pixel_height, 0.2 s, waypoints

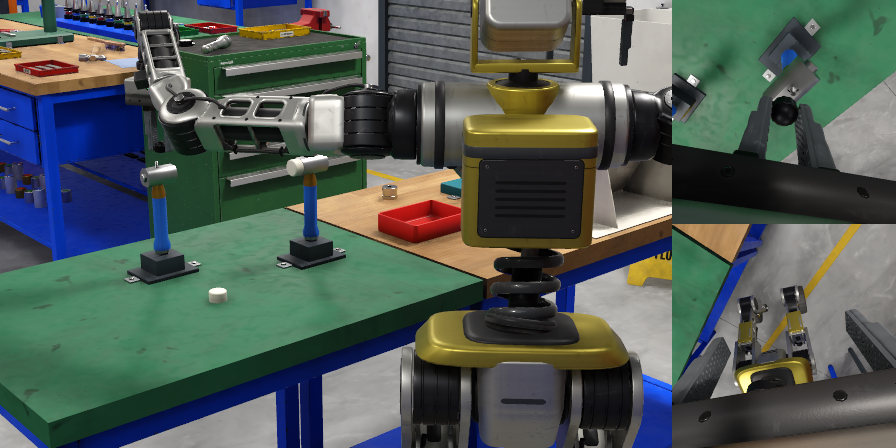R 413 276 1794, 0 100 0, 100 0 -8, 110. L -323 442 1916, 1 100 0, -93 1 37, 23. Base. Camera 689, 0 30 95, 100 1 0

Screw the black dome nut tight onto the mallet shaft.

R585057413 L161143247500500500477 B500500500
